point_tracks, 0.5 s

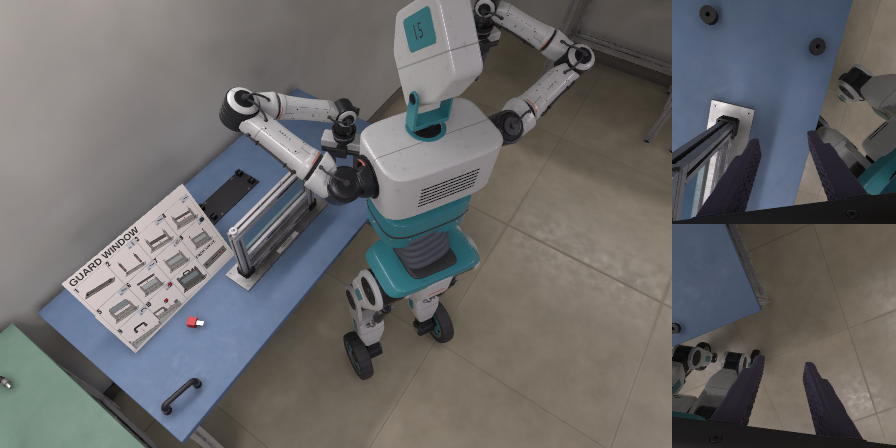R 435 -481 1565, 1 57 82, 91 -34 23, 48. L 27 -159 1520, 2 57 82, 97 18 -15, 58. Base. Camera 2116, -1 -57 -82
0: (475.1, 45.3, 1.467)
1: (457.9, 80.1, 1.557)
2: (475.5, 74.5, 1.573)
10: (343.3, 147.1, 1.422)
11: (355.4, 175.5, 1.514)
12: (331.5, 171.5, 1.526)
base: (0.000, 0.000, 0.000)

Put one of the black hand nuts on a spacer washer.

10: (357.3, 149.6, 1.489)
11: (368.2, 176.3, 1.582)
12: (345.0, 173.2, 1.592)
